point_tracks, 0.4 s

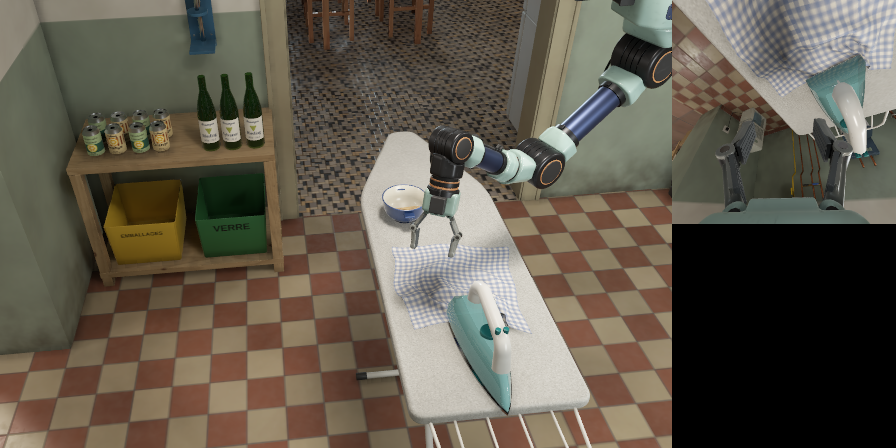R 214 53 1443, -12 94 31, 93 21 -29, 73. Base. Camera 1985, -2 -79 -62
0: (441.1, 195.0, 1.406)
1: (411.8, 242.4, 1.457)
2: (452.7, 251.7, 1.430)
base: (0.000, 0.000, 0.000)

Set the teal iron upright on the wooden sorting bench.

0: (467.1, 214.2, 1.329)
1: (439.8, 268.2, 1.367)
2: (484.8, 271.1, 1.358)
